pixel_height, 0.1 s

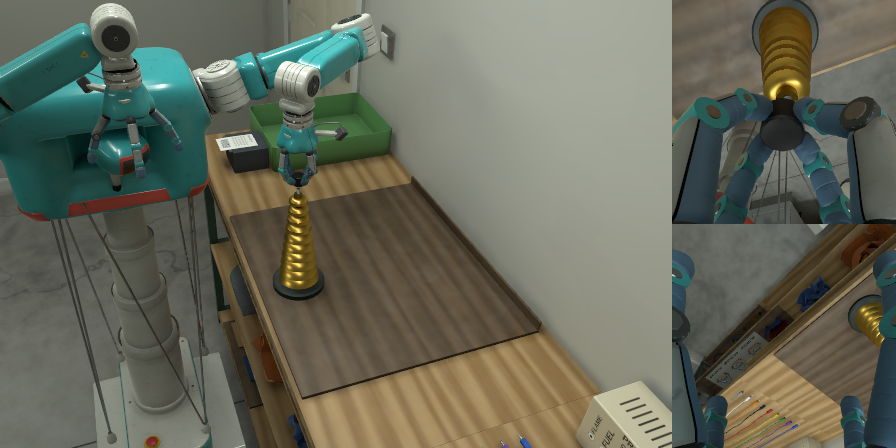R -333 548 937, 0 100 0, 94 0 35, 126, tips 0 -73 123, 72 0 123, 0 72 123, -72 0 123. L -56 692 1096, 0 100 0, 70 0 -72, 22, tips 0 18 123, 19 0 123, 0 -18 123, -16 0 123. Base. Camera 998, 2 60 80, 100 -3 0

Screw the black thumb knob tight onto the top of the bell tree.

R135150451t500500500m500500500 L297178303500500500486t500491496i486500494m500514494r514500493
